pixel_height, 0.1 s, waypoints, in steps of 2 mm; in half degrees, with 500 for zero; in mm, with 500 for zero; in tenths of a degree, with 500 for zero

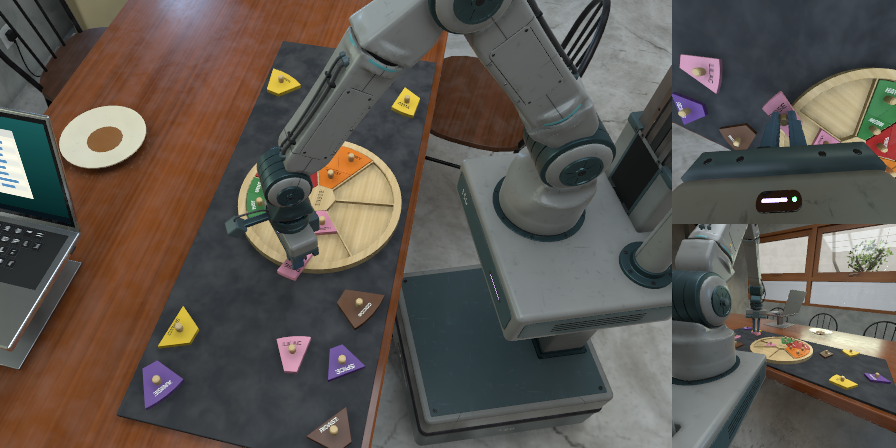R -81 847 511, 0 100 -1, -46 1 89, 11. Base. Camera 1661, -1 82 57, 100 1 0

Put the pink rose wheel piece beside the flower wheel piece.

R308240404500472500489 B500500500
